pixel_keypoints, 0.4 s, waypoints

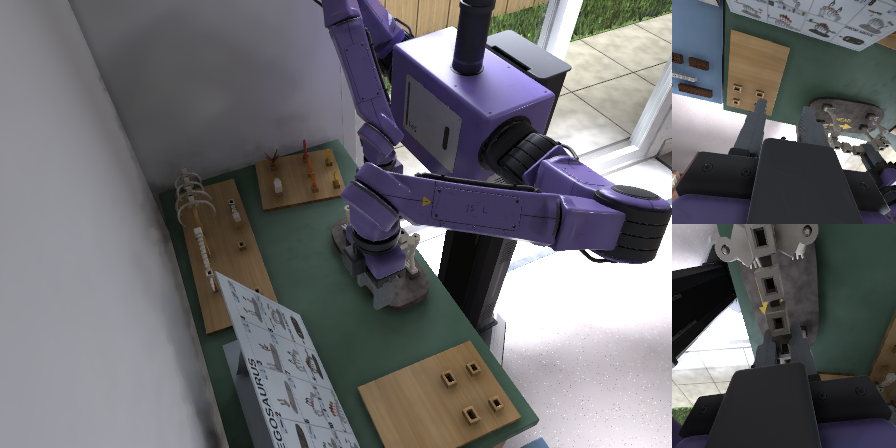R 100 -41 1171, 5 68 74, -88 38 -29, 18. L 62 105 812, 4 68 74, -46 -64 61, 40. Base. Camera 1822, -4 -67 -74

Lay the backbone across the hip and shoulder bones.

R542419506545474503538479508 L538523500 B500500500
